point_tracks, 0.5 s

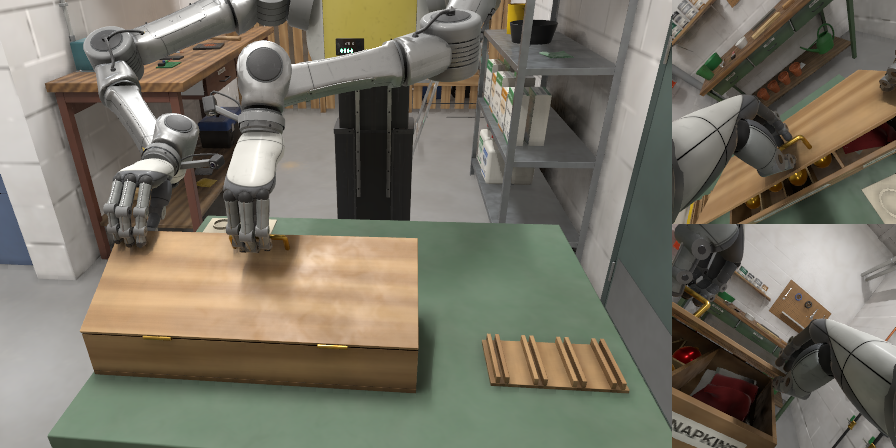R -299 23 804, -5 98 -21, -11 -21 -97, 16, tips 16 35 134, 25 67 136, 7 67 135, -12 67 131. L -123 18 762, 4 86 51, 11 -52 85, 21, tips 16 -32 134, 25 -69 135, 6 -69 135, -11 -70 131. Base. Camera 539, -3 -88 -47
0: (150.2, 163.3, 0.829)
1: (145.7, 240.0, 0.821)
2: (134.7, 235.7, 0.786)
3: (0.016, 0.035, 0.134)
4: (0.025, 0.067, 0.136)
5: (0.007, 0.067, 0.135)
6: (-0.012, 0.067, 0.131)
10: (240.0, 159.3, 0.700)
11: (254.0, 227.8, 0.779)
12: (247.2, 242.8, 0.744)
13: (0.016, -0.032, 0.134)
14: (0.025, -0.069, 0.135)
15: (0.006, -0.069, 0.135)
16: (-0.011, -0.070, 0.131)
base: (0.000, 0.000, 0.000)

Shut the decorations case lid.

0: (150.1, 163.2, 0.829)
1: (145.4, 239.8, 0.821)
2: (134.9, 235.7, 0.787)
3: (0.016, 0.036, 0.134)
6: (-0.012, 0.066, 0.131)
10: (239.5, 160.4, 0.700)
11: (252.2, 231.8, 0.772)
12: (248.2, 240.7, 0.752)
13: (0.017, -0.041, 0.134)
14: (0.025, -0.061, 0.135)
15: (0.006, -0.059, 0.135)
16: (-0.011, -0.060, 0.131)
